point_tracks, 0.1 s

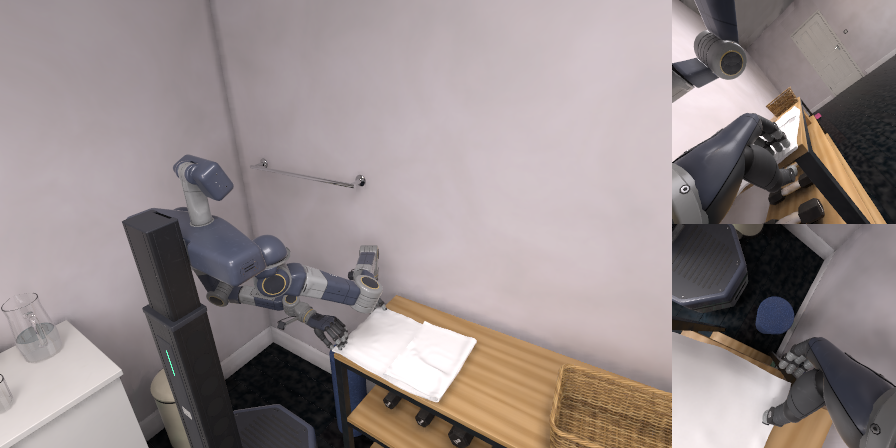R 159 337 1616, 48 87 -8, -49 35 80, 64, tips 15 -3 124, 21 76 126, 4 75 126, -12 76 122, -28 75 109. L 2 430 1439, 56 82 -6, -54 42 73, 29, tips 15 -25 124, 21 -69 125, 4 -70 125, -13 -69 122, -28 -71 109. Camera 999, -8 -90 -42
0: (360.5, 281.8, 1.626)
1: (381.6, 306.8, 1.583)
2: (369.5, 310.7, 1.650)
3: (0.015, -0.003, 0.124)
4: (0.021, 0.076, 0.126)
5: (0.004, 0.075, 0.126)
6: (-0.012, 0.076, 0.122)
7: (-0.028, 0.075, 0.109)
10: (316.5, 317.2, 1.446)
11: (331.9, 347.3, 1.457)
12: (339.6, 344.5, 1.421)
13: (0.015, -0.025, 0.124)
14: (0.021, -0.069, 0.125)
15: (0.004, -0.070, 0.125)
16: (-0.013, -0.069, 0.122)
17: (-0.028, -0.071, 0.109)

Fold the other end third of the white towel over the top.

0: (361.3, 281.5, 1.623)
1: (382.0, 306.7, 1.582)
2: (370.7, 310.3, 1.645)
3: (0.015, -0.004, 0.124)
4: (0.021, 0.069, 0.126)
5: (0.004, 0.069, 0.126)
6: (-0.012, 0.070, 0.122)
7: (-0.028, 0.070, 0.109)
10: (316.8, 317.0, 1.445)
11: (333.5, 346.8, 1.450)
12: (338.8, 344.8, 1.425)
13: (0.016, -0.034, 0.122)
14: (0.021, -0.063, 0.124)
15: (0.004, -0.067, 0.124)
16: (-0.013, -0.065, 0.122)
17: (-0.028, -0.067, 0.109)
